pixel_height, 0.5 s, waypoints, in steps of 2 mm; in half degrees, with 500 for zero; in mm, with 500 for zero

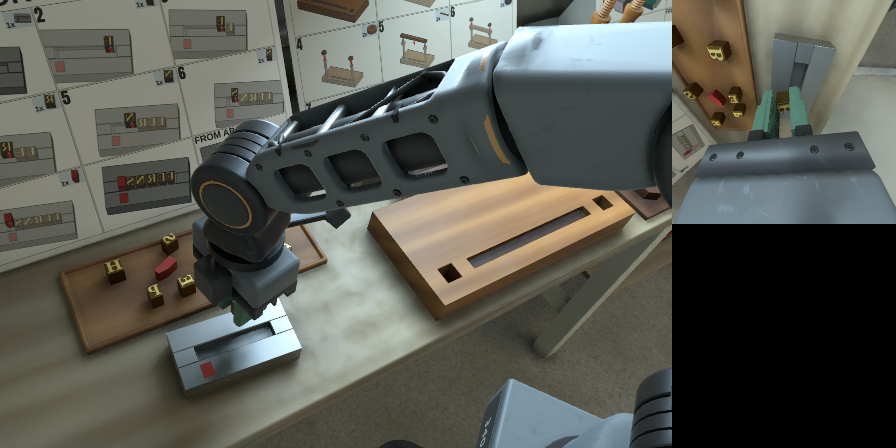R -18 533 327, 0 100 0, 70 0 -72, 16. Camera 1389, 12 76 63, 99 -15 0

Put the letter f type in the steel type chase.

R266308425500534499497
